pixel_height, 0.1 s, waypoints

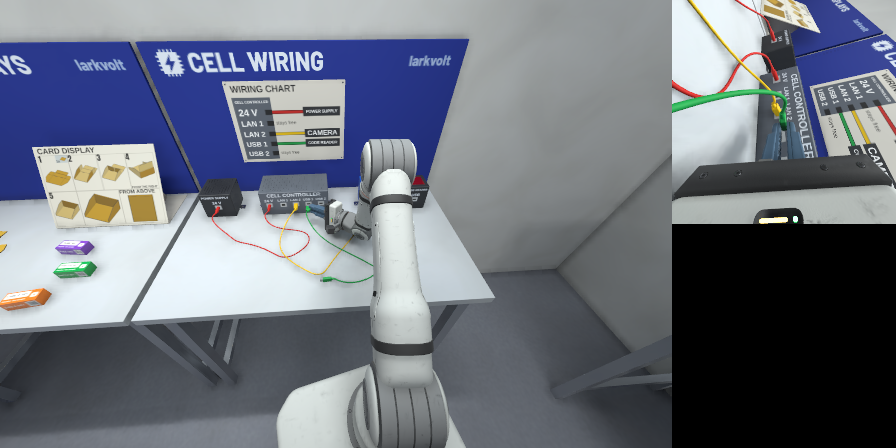R -89 584 717, -82 9 56, 1 -99 17, 8. Base. Head -16 43. Camera 654, 0 68 73, 100 0 0

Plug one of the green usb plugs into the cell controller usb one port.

R312209056500498500492 B501500500 E505500
